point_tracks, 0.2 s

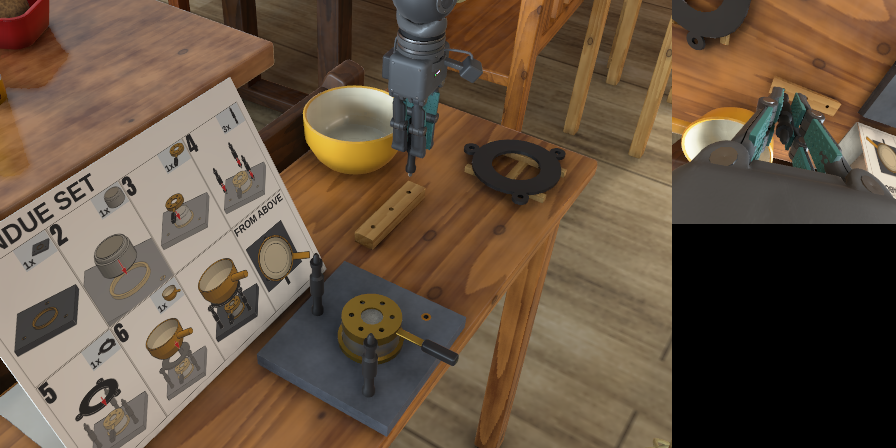R 114 -126 1117, 0 75 66, -52 57 -64, 14. Camera 770, 0 -75 -66
0: (418.0, 64.8, 1.038)
1: (417.3, 131.6, 1.128)
2: (407.0, 142.9, 1.106)

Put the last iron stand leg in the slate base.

0: (418.6, 57.5, 1.030)
1: (415.8, 127.6, 1.116)
2: (409.6, 134.3, 1.103)
